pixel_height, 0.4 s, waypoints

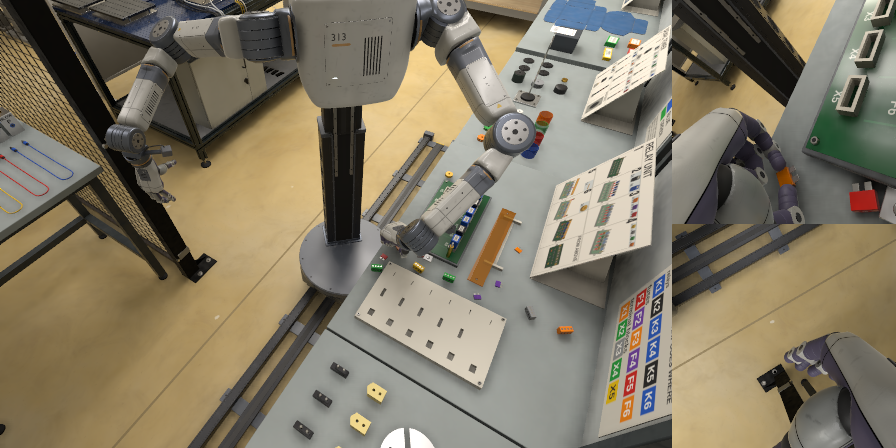R -541 809 843, 13 71 69, -12 71 -70, 96, tips 15 -12 123, 21 106 124, 4 106 125, -13 107 122, -28 104 102. L 170 907 638, 0 100 0, 31 0 -95, 6, tips 18 -31 106, 18 -61 108, 7 -44 66, -10 -40 59, -21 -40 54. Base. Camera 910, -1 78 63, 100 2 0

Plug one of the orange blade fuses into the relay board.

R171180102t500500500 L397245017500501499494t500497498i501506497m500500497r500499497l500499498 B500500500
